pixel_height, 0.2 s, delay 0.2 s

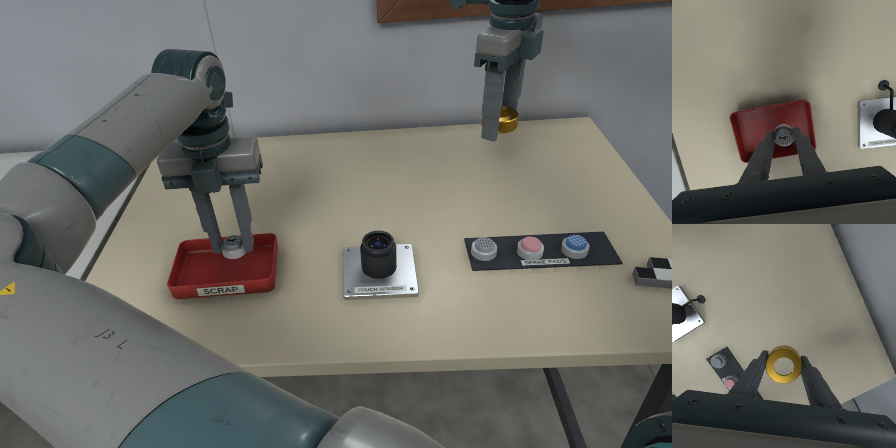R 240 434 792, 0 100 0, 63 0 77, 57. L -198 502 606, 0 100 0, 100 0 0, 36. Camera 563, -5 62 78, 100 8 0

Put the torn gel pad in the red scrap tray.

R498123129500500500490 L233243057500500500490
